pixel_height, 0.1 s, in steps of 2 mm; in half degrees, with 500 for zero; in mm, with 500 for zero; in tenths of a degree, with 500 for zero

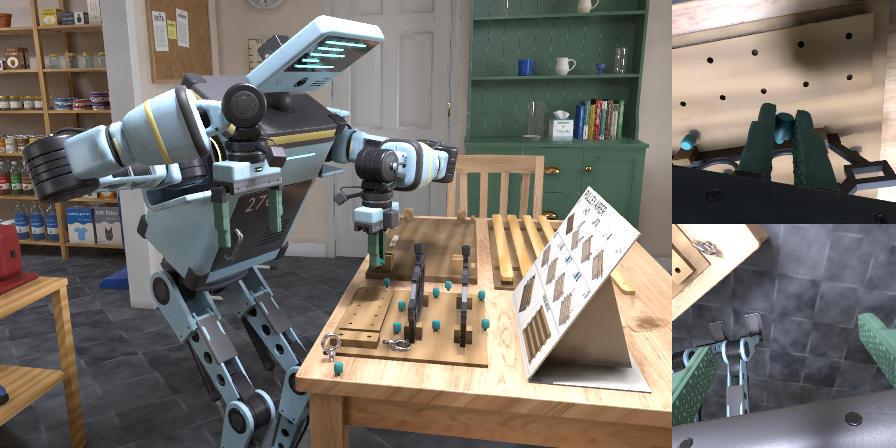R -146 243 969, 0 100 0, -59 0 -81, 110. L 84 382 1256, 0 100 0, 58 0 82, 15. Base. Camera 1250, 0 23 97, 100 2 0

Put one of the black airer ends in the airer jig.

R250231503 L374262430500540500485 B500500500
